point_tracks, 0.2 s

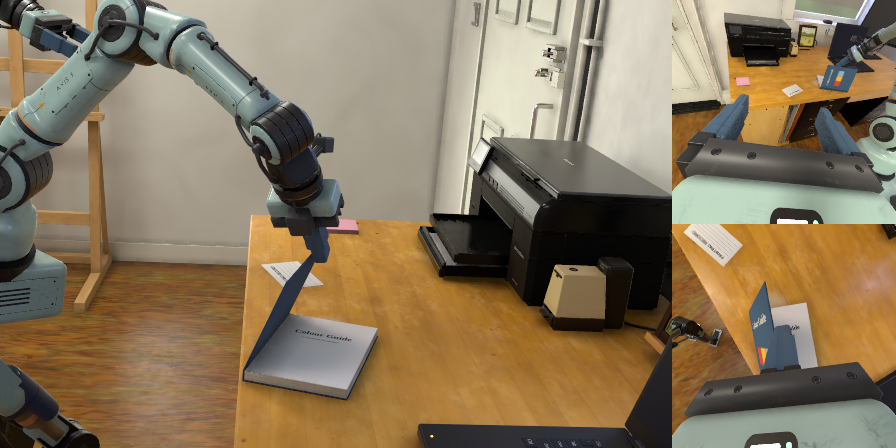R -22 39 1225, 21 70 69, 96 -1 -28, 0. L -498 -351 1661, 87 47 -15, -30 27 -91, 94. Camera 564, 7 -95 -30
0: (300.5, 190.6, 1.143)
1: (313.3, 249.7, 1.228)
2: (326.3, 249.7, 1.222)
10: (35.7, 20.5, 1.678)
11: (67.7, 49.2, 1.609)
12: (100.8, 44.7, 1.713)

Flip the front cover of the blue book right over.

0: (261.2, 180.9, 1.154)
1: (276.1, 240.1, 1.239)
2: (288.8, 240.1, 1.234)
10: (35.6, 20.5, 1.678)
11: (67.6, 49.2, 1.608)
12: (100.8, 44.6, 1.712)
